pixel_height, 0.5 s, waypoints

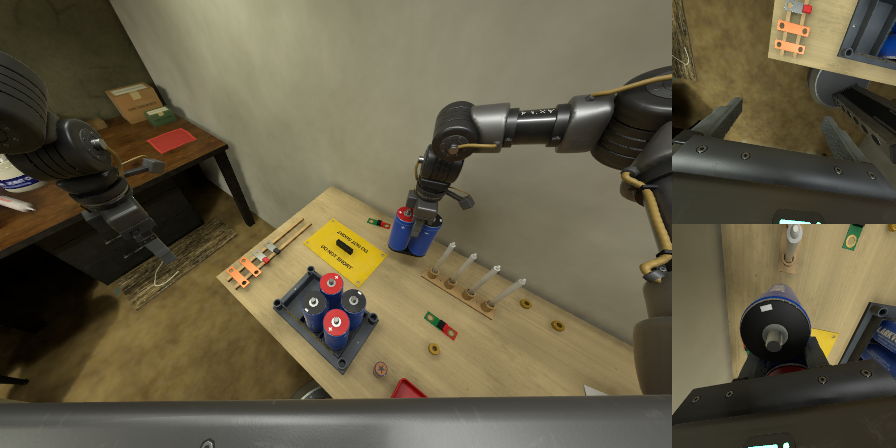R 227 490 409, 1 100 0, -29 0 -96, 43. L -373 376 273, 0 100 -1, 76 0 -65, 110. Base. Camera 677, 0 76 65, 100 0 0

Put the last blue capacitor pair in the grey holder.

R360221272500430501490 L154241301500500500500
